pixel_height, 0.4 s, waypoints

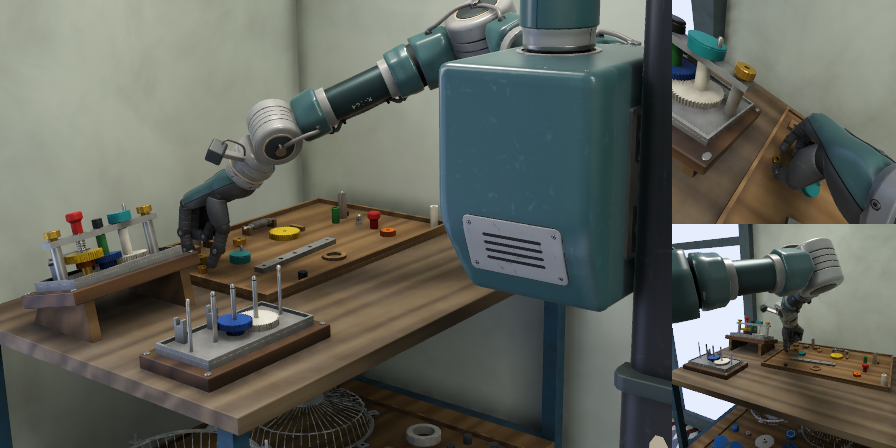R -210 486 1564, -11 99 -11, -82 -3 57, 10, tips 15 29 124, 16 65 125, 6 44 73, -10 40 66, -21 39 59. Camera 518, -1 27 96, 100 3 0

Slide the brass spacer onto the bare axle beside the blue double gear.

R203261025500500500501t500500500i500501501m500500501r500500500l500499500
